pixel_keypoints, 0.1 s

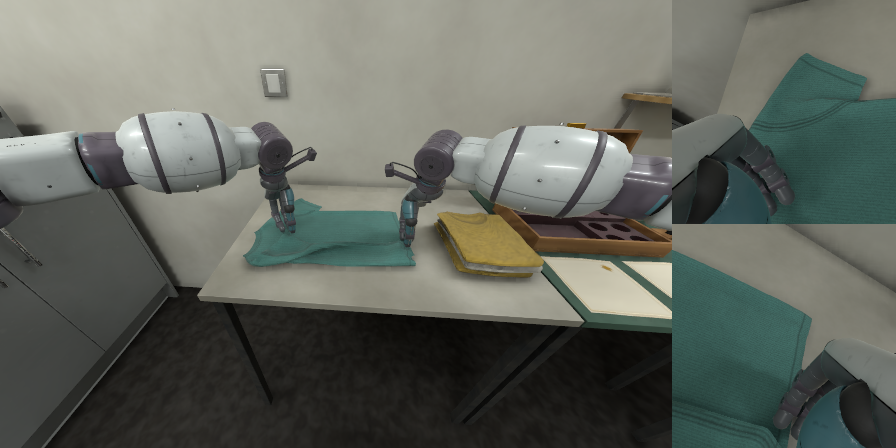R 204 38 644, -7 96 26, 20 -25 95, 29, tips 22 33 153, 30 82 155, 6 82 154. L -145 4 686, 21 94 28, 50 14 -86, 28, tips 22 -34 153, 30 -82 155, 6 -82 155. Base. Head 3 35. Camera 442, 0 -82 -57

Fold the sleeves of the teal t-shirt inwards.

R575449509569514513569508500t500500500i500500500m500500500 L442437506456497499450493511t500500500i500500500m500500500
